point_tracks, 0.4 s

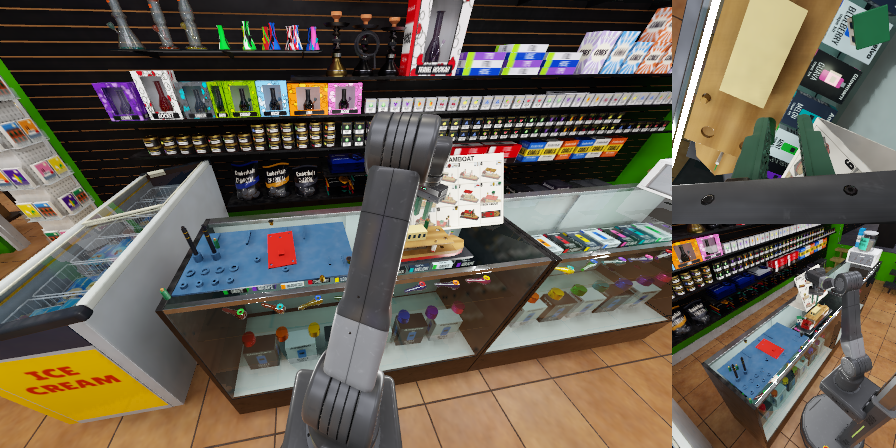R 298 -36 784, 1 81 59, -63 -46 63, 22. Head 4 36. Camera 579, 0 -81 -59
0: (428.2, 181.3, 0.713)
1: (425.4, 215.4, 0.770)
2: (414.9, 210.2, 0.797)
head: (0.069, 0.628)

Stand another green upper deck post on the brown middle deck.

0: (397.4, 181.9, 0.715)
1: (397.1, 216.9, 0.767)
2: (385.5, 210.6, 0.800)
head: (0.071, 0.628)
